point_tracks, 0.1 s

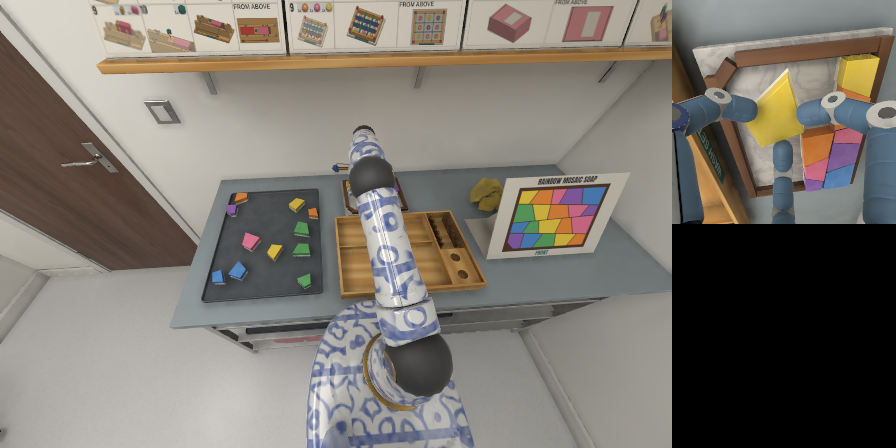R 88 -147 939, -1 53 85, 50 -73 46, 36, tips 0 -32 134, 20 8 132, -22 11 133. Base. Camera 744, 0 -61 -79
0: (358.7, 166.6, 0.837)
1: (352.8, 192.3, 0.926)
2: (358.9, 183.5, 0.952)
3: (0.000, -0.032, 0.134)
4: (0.020, 0.008, 0.132)
5: (-0.022, 0.011, 0.133)
base: (0.000, 0.000, 0.000)

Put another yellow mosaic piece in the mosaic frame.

0: (366.1, 162.5, 0.864)
1: (359.5, 185.9, 0.959)
2: (365.4, 180.6, 0.975)
3: (0.000, -0.022, 0.129)
4: (0.016, 0.004, 0.130)
5: (-0.016, 0.002, 0.128)
